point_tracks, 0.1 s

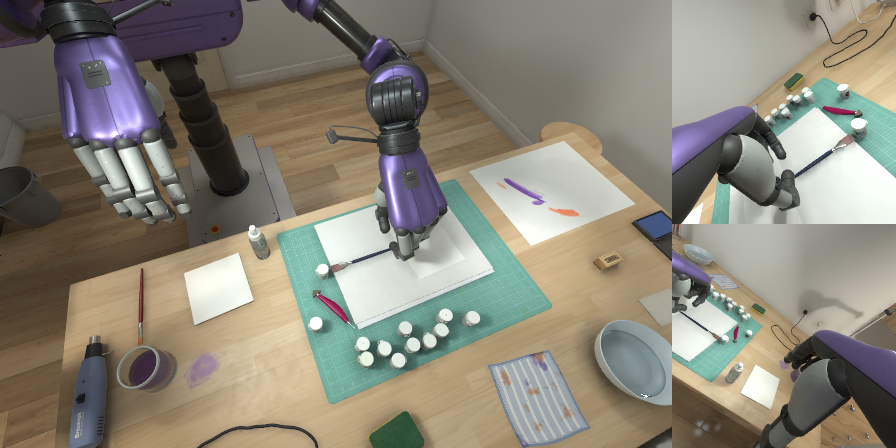R -337 -107 619, -1 54 84, 35 79 -50, 168, tips 26 -18 216, 37 182 218, 7 183 219, -22 184 213, -49 181 180. L 140 38 780, -1 53 85, -34 -80 50, 12, tips 29 -55 196, 30 -110 198, 11 -76 130, -17 -70 116, -37 -68 104. Camera 1507, 1 -53 -84
0: (140.3, 123.9, 0.518)
1: (168.3, 141.4, 0.666)
2: (175.9, 206.1, 0.572)
3: (0.026, -0.018, 0.216)
4: (0.037, 0.182, 0.218)
5: (0.007, 0.183, 0.219)
6: (-0.022, 0.184, 0.213)
7: (-0.049, 0.181, 0.180)
10: (397.6, 211.6, 0.679)
11: (386.4, 232.7, 0.788)
12: (391.6, 242.8, 0.772)
13: (0.029, -0.055, 0.196)
14: (0.030, -0.110, 0.198)
15: (0.011, -0.076, 0.130)
16: (-0.017, -0.070, 0.116)
17: (-0.037, -0.068, 0.104)

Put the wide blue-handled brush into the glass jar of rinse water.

0: (140.3, 123.8, 0.518)
1: (168.2, 141.4, 0.666)
2: (175.8, 206.0, 0.572)
10: (396.8, 212.8, 0.683)
11: (385.8, 233.7, 0.793)
12: (391.1, 243.9, 0.776)
14: (0.030, -0.110, 0.199)
15: (0.011, -0.077, 0.130)
17: (-0.037, -0.068, 0.105)
